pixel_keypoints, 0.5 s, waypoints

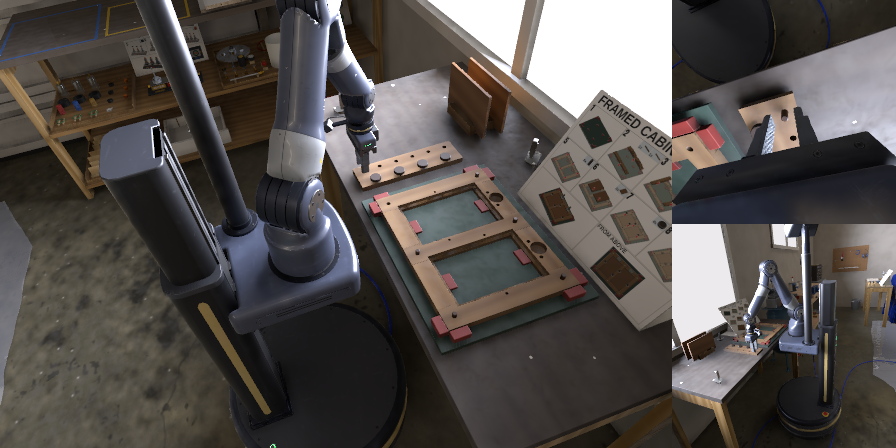R 74 -166 1230, 10 67 74, -30 -69 66, 30. Base. Camera 846, -10 -67 -74

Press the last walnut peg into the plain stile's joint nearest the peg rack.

R523357502528414510525408494 B500500500
